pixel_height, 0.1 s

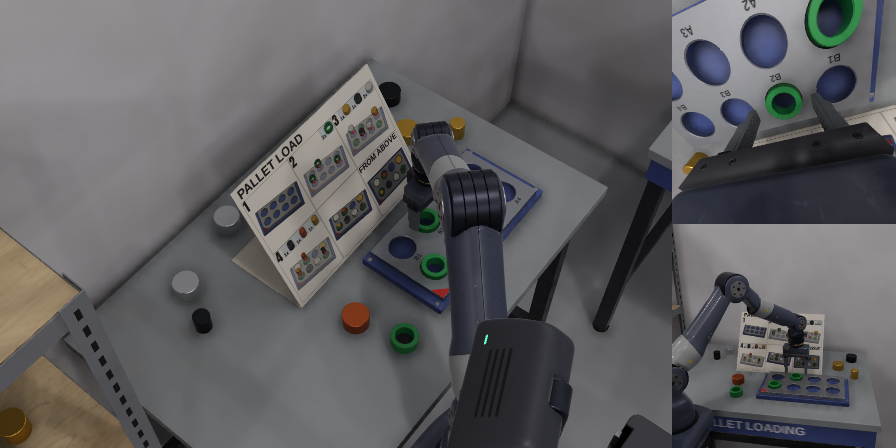R 134 1544 1131, 0 100 0, -64 0 -77, 76. Base. Camera 1616, -3 81 58, 100 4 0

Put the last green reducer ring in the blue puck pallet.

R425217076500500500500 B500500500
